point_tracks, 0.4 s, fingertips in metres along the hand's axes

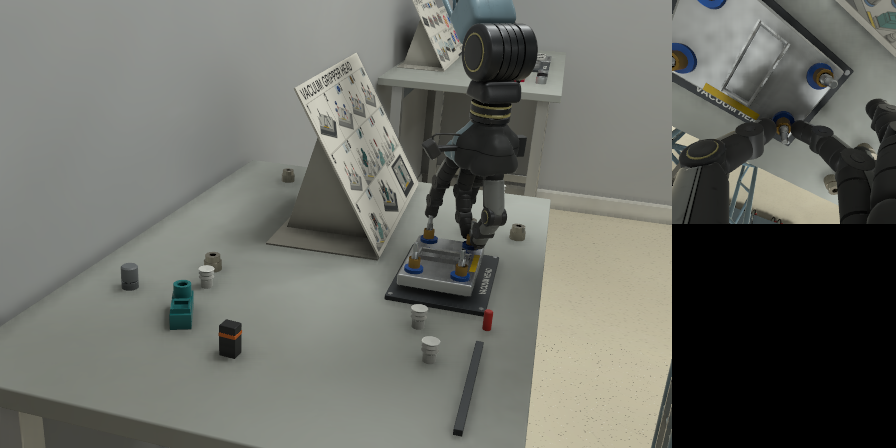R 216 9 1201, -6 92 40, -28 -40 88, 15, tips 0 -21 175, 30 95 176, 0 18 178, -30 95 176. Base. Camera 488, 5 -93 -35
0: (482.8, 155.8, 1.153)
1: (477.1, 233.0, 1.185)
2: (467.4, 224.0, 1.216)
3 thumb: (0.000, -0.021, 0.175)
4 index: (0.030, 0.095, 0.176)
5 middle: (0.000, 0.018, 0.178)
6 ring: (-0.030, 0.095, 0.176)
base: (0.000, 0.000, 0.000)

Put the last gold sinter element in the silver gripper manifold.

0: (485.2, 137.4, 1.143)
1: (483.1, 219.0, 1.164)
2: (466.2, 204.2, 1.217)
3 thumb: (0.000, -0.034, 0.175)
4 index: (0.030, 0.116, 0.164)
5 middle: (0.000, 0.031, 0.178)
6 ring: (-0.030, 0.116, 0.164)
